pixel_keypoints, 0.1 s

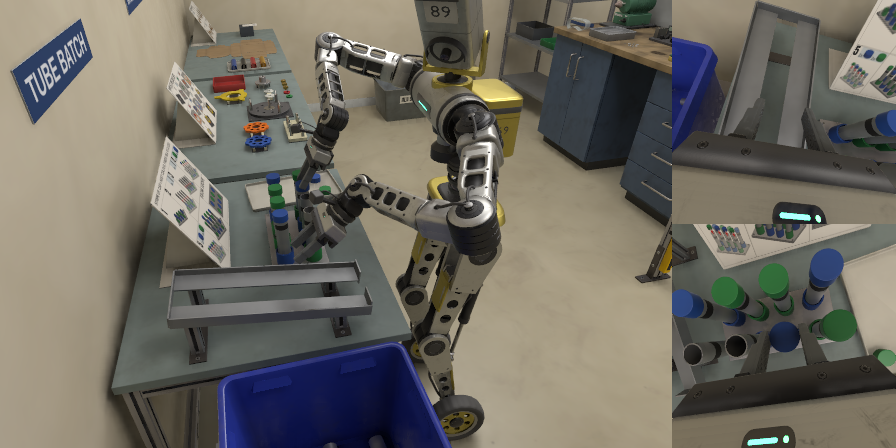R -98 -126 1387, -46 79 40, -20 -54 82, 40. L -88 61 1113, -72 64 25, -19 -54 82, 53. Base. Camera 1665, -4 -83 -55

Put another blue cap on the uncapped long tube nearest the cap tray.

R484385502466440514465434490 B500500500
